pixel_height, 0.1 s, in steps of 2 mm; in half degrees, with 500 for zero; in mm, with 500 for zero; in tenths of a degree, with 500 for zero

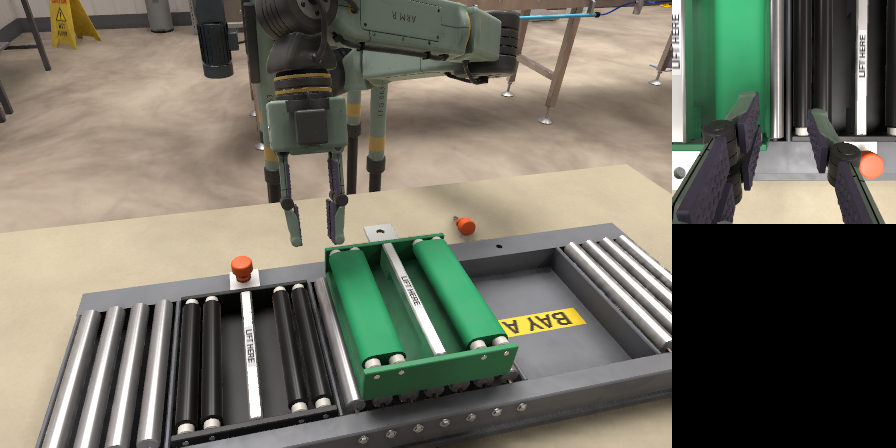R -23 328 450, 8 92 -38, -98 0 -21, 35. Base. Camera 1307, 0 58 81, 100 -1 0

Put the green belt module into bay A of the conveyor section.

R352236490518500503500 B500500500
